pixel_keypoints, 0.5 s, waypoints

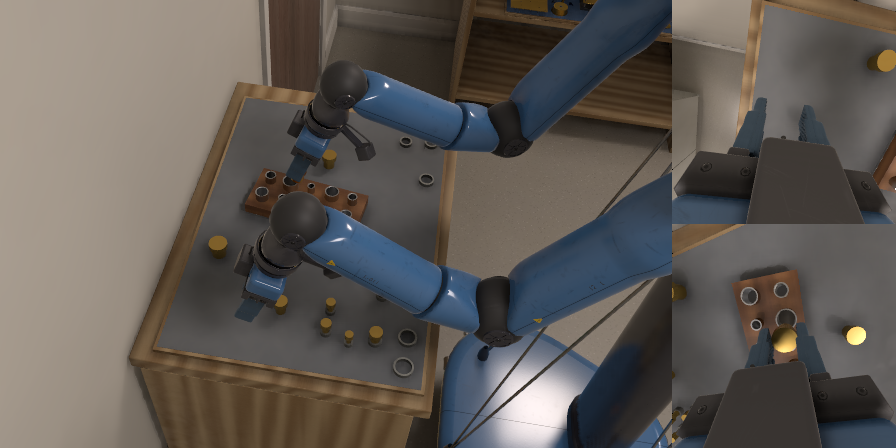R -66 -104 1326, -35 50 79, 31 -73 60, 29. L -132 116 1130, -37 54 75, 16 -76 63, 40. Base. Camera 1070, 4 -63 -78

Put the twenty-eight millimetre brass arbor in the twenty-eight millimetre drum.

R493388481465457484472433480 L437553500 B500500500
